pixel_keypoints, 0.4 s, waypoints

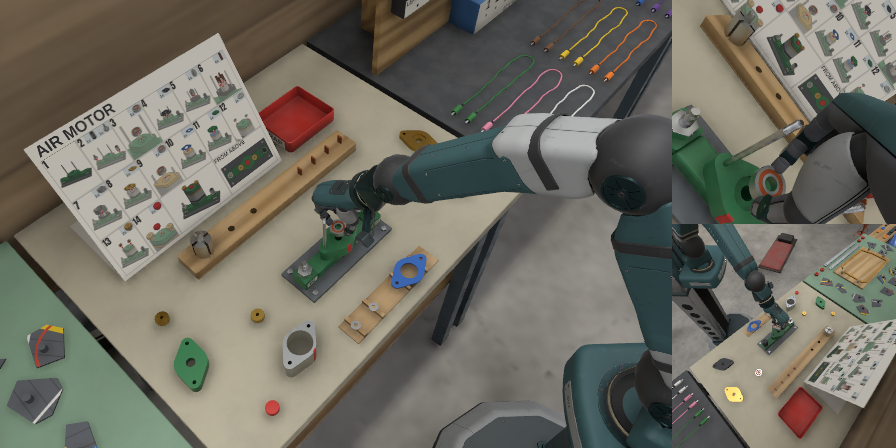R -1 -1 1058, 4 51 86, -84 -45 30, 17, tips 15 20 124, 16 59 125, 7 45 63. Base. Camera 964, 0 -58 -82

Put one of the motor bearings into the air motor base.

R496455517504510518494503513t501513497i502488496m500500500 B500500500
